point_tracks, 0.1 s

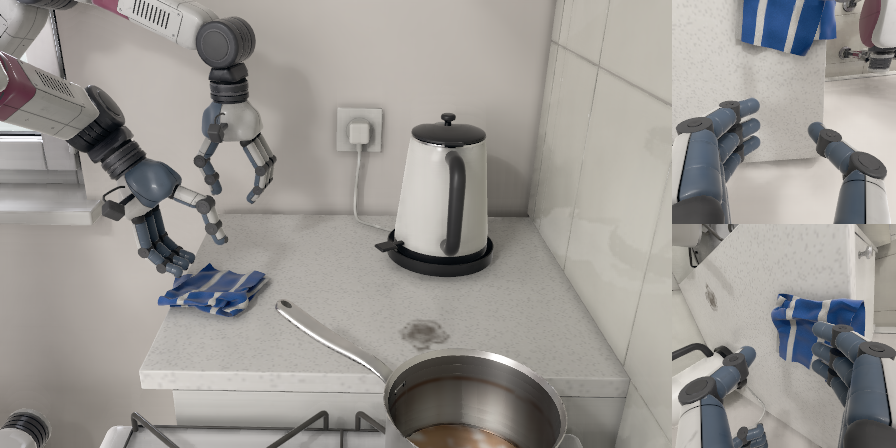R -202 35 936, 60 77 22, -78 49 39, 59, tips 0 -40 145, 23 38 147, 0 37 146, -23 38 147. L -166 -61 1059, 0 91 41, -98 -8 18, 50, tips 0 35 145, 23 -33 146, 0 -33 147, -23 -33 146. Camera 1416, 0 -91 -41
0: (142.6, 182.5, 0.910)
1: (215.9, 233.8, 0.920)
2: (178.4, 259.6, 0.952)
3: (0.000, -0.040, 0.145)
4: (0.023, 0.038, 0.147)
5: (0.000, 0.037, 0.146)
6: (-0.023, 0.038, 0.147)
10: (230.3, 114.9, 1.010)
11: (215.1, 184.5, 1.066)
12: (255.3, 187.6, 1.053)
13: (0.000, 0.035, 0.145)
14: (0.023, -0.033, 0.146)
15: (0.000, -0.033, 0.147)
16: (-0.023, -0.033, 0.146)

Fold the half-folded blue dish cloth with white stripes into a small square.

0: (128.9, 187.0, 0.905)
1: (204.8, 235.9, 0.919)
2: (167.2, 263.3, 0.948)
4: (0.023, 0.038, 0.146)
5: (0.000, 0.038, 0.146)
10: (230.3, 115.1, 1.010)
11: (215.1, 184.6, 1.066)
12: (255.4, 187.7, 1.053)
16: (-0.023, -0.033, 0.147)
